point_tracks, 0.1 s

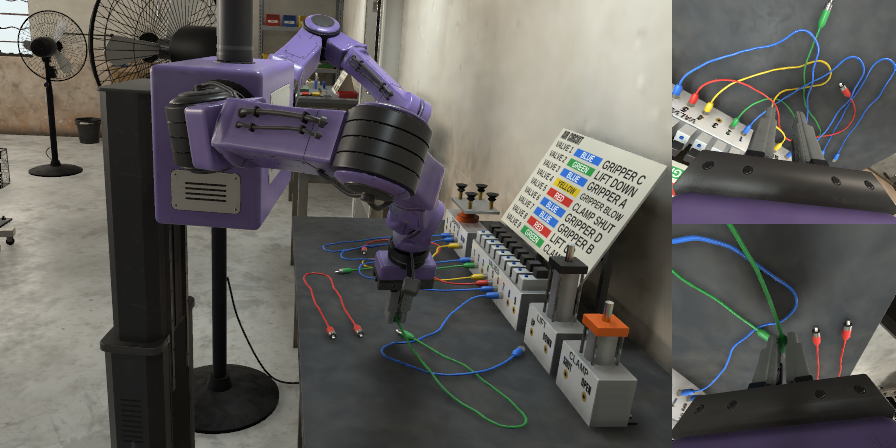R 105 158 1107, -10 83 55, -98 0 -18, 11. L 163 -43 1431, 1 94 33, -54 -28 79, 23. Base. Camera 541, 5 -95 -30
0: (405.3, 258.0, 1.041)
1: (403.1, 312.0, 1.110)
2: (386.0, 312.5, 1.104)
10: (408.0, 152.7, 1.391)
11: (400.5, 201.8, 1.448)
12: (412.4, 206.6, 1.413)
base: (0.000, 0.000, 0.000)

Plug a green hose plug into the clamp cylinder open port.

0: (410.1, 258.3, 1.015)
1: (407.9, 314.2, 1.082)
2: (396.4, 313.7, 1.081)
10: (408.0, 152.5, 1.390)
11: (400.4, 201.7, 1.448)
12: (412.4, 206.5, 1.413)
